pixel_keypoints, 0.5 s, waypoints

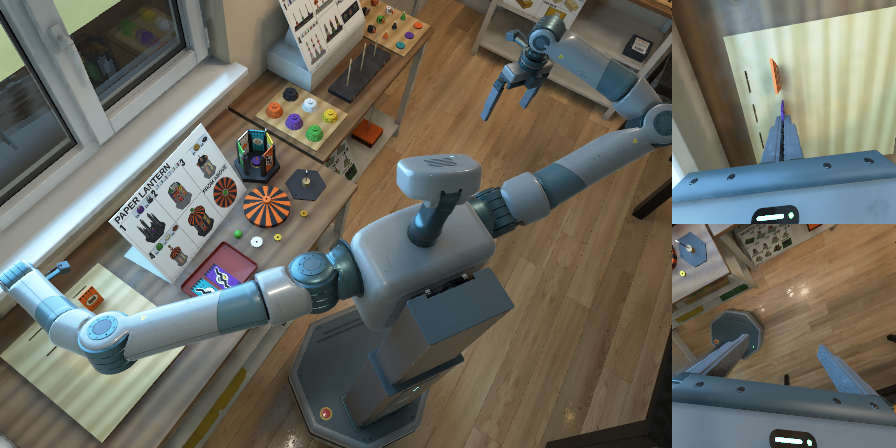R 486 -330 1409, -9 49 87, 90 -32 28, 128. L -758 256 1366, -9 49 87, 82 53 -21, 3. Base. Camera 1490, 9 -49 -87

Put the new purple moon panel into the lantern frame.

R684281500646337500687318500 L192574405215605413211600412 B500500500
